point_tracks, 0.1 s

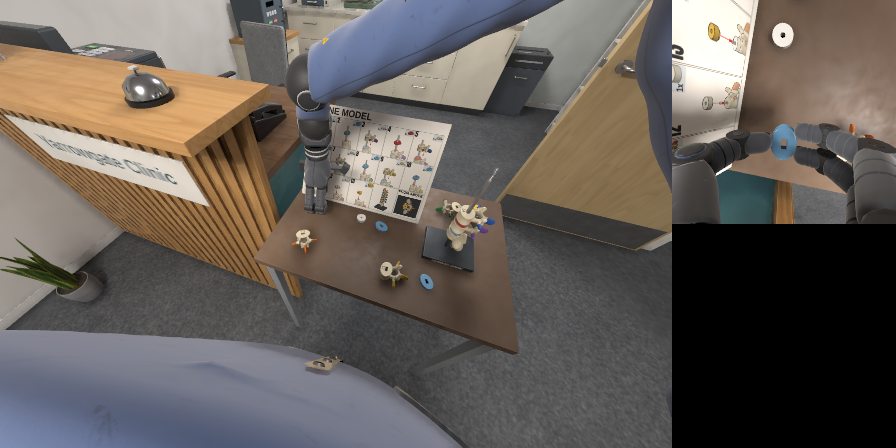R -49 -66 710, 0 63 78, -17 77 -62, 25, tips 0 -26 158, 15 21 160, -15 23 160. Base. Camera 574, 0 -63 -78
0: (317.4, 171.8, 0.616)
1: (321.1, 197.4, 0.724)
2: (318.1, 207.4, 0.696)
3: (0.000, -0.026, 0.158)
4: (0.015, 0.021, 0.160)
5: (-0.015, 0.023, 0.160)
base: (0.000, 0.000, 0.000)

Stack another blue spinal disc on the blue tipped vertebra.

0: (318.8, 162.3, 0.588)
1: (322.3, 192.2, 0.690)
2: (319.6, 198.8, 0.672)
3: (0.000, -0.024, 0.157)
4: (0.015, 0.019, 0.159)
5: (-0.015, 0.020, 0.159)
